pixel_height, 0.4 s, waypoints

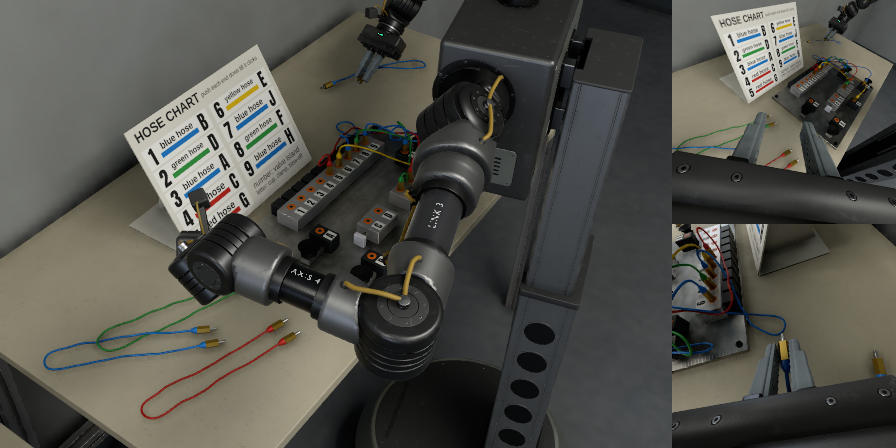R 83 1134 1824, -49 64 -59, -77 0 64, 13. L -163 904 977, 1 50 87, 100 0 -2, 40. Base. Camera 1232, 1 67 74, 100 -1 0

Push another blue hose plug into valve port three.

R353063175520546474487 L225234329 B500500500
